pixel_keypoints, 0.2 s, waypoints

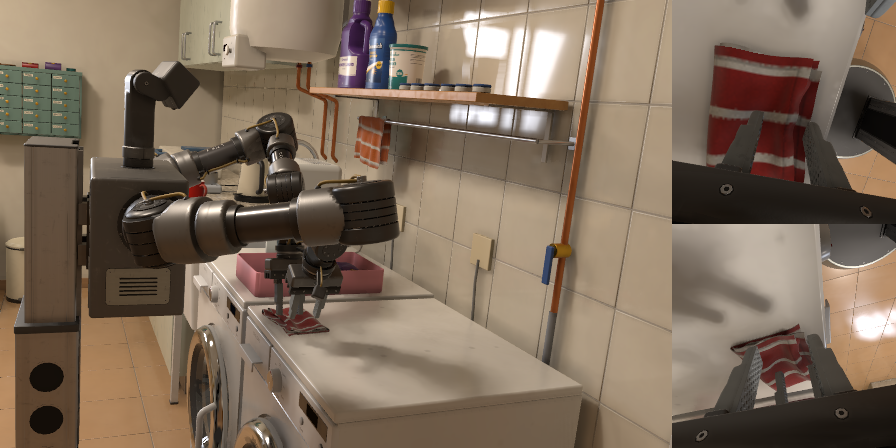R -68 192 1440, -23 80 56, -93 -2 -36, 45. L -109 201 1546, 0 100 -4, -91 -2 -42, 40. Base. Camera 1375, 8 -98 -18

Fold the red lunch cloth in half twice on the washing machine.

R480568500 L453556499440633500464631500 B500500500
